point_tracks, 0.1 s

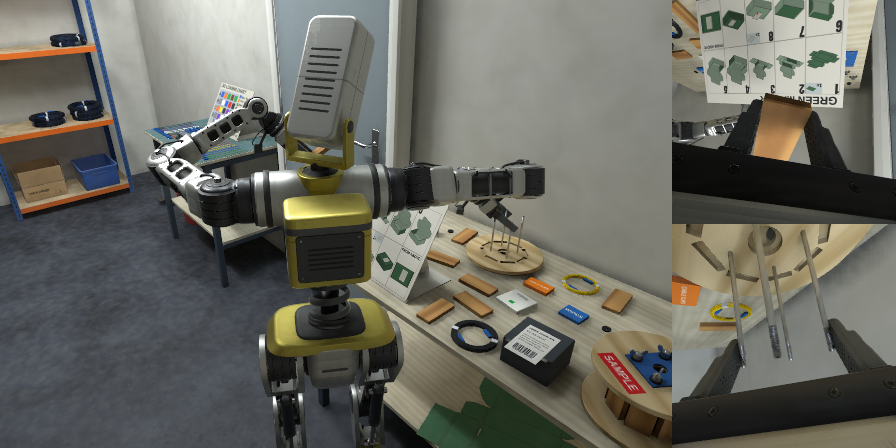R 548 -11 1490, 78 60 19, 13 -46 88, 89. L -77 -205 1413, 72 57 40, -13 -45 89, 45. Base. Camera 1620, -2 -89 -46
0: (481.7, 196.2, 1.467)
1: (512.5, 227.5, 1.442)
2: (505.8, 211.9, 1.538)
10: (278.4, 128.1, 1.366)
11: (308.2, 150.9, 1.442)
12: (310.0, 157.8, 1.385)
base: (0.000, 0.000, 0.000)

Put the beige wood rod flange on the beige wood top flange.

0: (481.6, 196.5, 1.468)
1: (512.8, 229.3, 1.435)
2: (504.9, 211.2, 1.548)
10: (278.3, 128.1, 1.366)
11: (308.3, 151.4, 1.438)
12: (309.9, 157.3, 1.389)
